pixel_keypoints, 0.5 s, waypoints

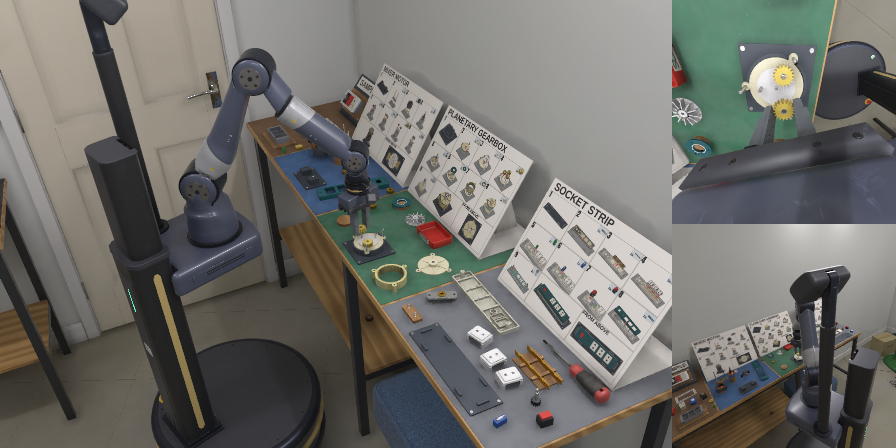R 70 7 1820, 8 82 56, -76 42 -50, 28. Base. Camera 1088, -8 -83 -55

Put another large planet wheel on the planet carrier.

R522455505527506501521510508
